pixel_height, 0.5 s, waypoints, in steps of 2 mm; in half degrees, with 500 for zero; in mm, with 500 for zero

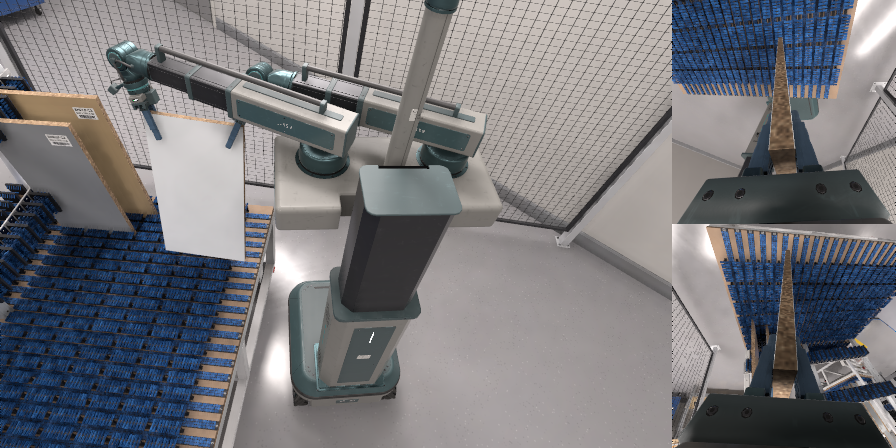R -229 933 1015, -39 91 -16, -11 -22 -97, 19. L -447 941 1035, 27 93 -24, 10 22 97, 19. Camera 2076, 8 79 61, 99 -10 0

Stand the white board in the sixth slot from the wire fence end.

R230142568499501501481 L160134564498501501481
